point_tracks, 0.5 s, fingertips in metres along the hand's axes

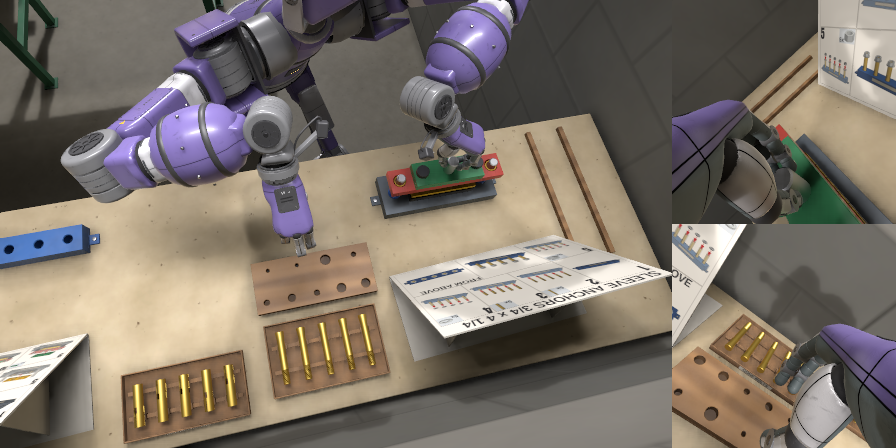R -67 8 747, -4 31 95, 24 93 -29, 46, tips 15 17 124, 24 77 125, 6 78 125, -10 41 66. L 250 -131 860, -4 30 95, -100 -2 -3, 16, tips 16 -31 124, 23 -62 125, 6 -62 124, -10 -43 56. Base. Camera 920, 4 -31 -95
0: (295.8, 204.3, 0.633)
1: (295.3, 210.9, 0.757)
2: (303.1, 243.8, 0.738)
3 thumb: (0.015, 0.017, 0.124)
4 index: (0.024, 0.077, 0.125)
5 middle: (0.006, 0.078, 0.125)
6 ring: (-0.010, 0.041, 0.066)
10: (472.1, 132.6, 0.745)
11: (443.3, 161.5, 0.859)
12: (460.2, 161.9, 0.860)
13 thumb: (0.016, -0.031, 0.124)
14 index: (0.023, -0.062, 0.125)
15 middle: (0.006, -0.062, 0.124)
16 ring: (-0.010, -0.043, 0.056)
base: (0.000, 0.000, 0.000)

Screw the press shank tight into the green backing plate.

0: (296.3, 204.2, 0.633)
1: (295.7, 210.9, 0.757)
2: (303.4, 243.7, 0.738)
3 thumb: (0.015, 0.016, 0.124)
6 ring: (-0.010, 0.041, 0.065)
10: (473.0, 132.2, 0.746)
11: (448.1, 158.6, 0.862)
12: (456.6, 164.2, 0.858)
13 thumb: (0.017, -0.058, 0.113)
14 index: (0.021, -0.050, 0.120)
15 middle: (0.006, -0.051, 0.120)
16 ring: (-0.010, -0.044, 0.055)
